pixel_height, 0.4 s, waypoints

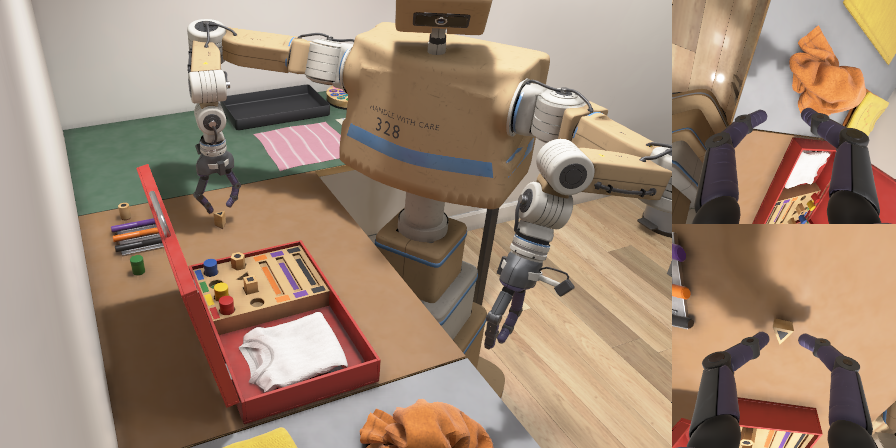R -276 843 1360, 1 100 0, 83 -1 56, 34, tips 0 -26 146, 0 25 147. L 281 759 808, -27 90 -34, -57 -44 -70, 40, tips 0 28 146, 0 -28 147. Base. Camera 905, 1 55 83, 100 -1 0

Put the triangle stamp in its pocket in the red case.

R217204061500555501499t500500500i500500500 L496336147500500500501t500500500i500499500 B500500500
